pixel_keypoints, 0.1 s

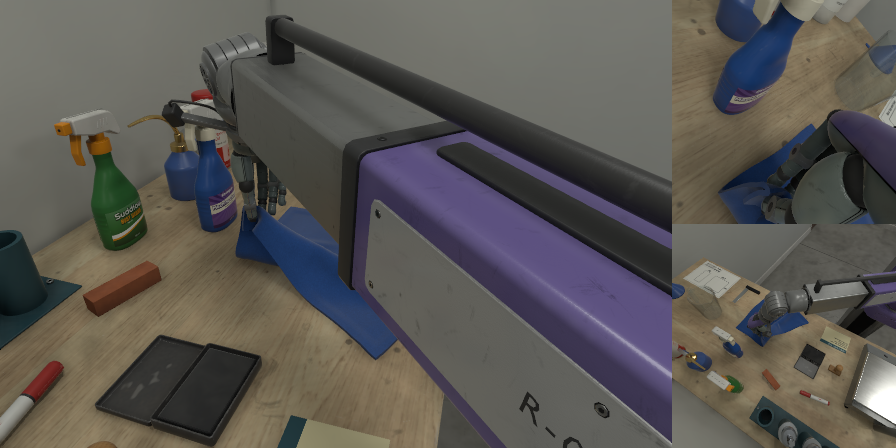R -126 -23 674, 0 95 32, 2 -32 95, 2, tips 15 35 123, 22 53 121, 4 51 124, -13 48 120, -28 50 106. Camera 405, -1 -86 -50

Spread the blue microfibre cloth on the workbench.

R418350530422468526423464519t500509497i500498500m500497499r500500500l500500500
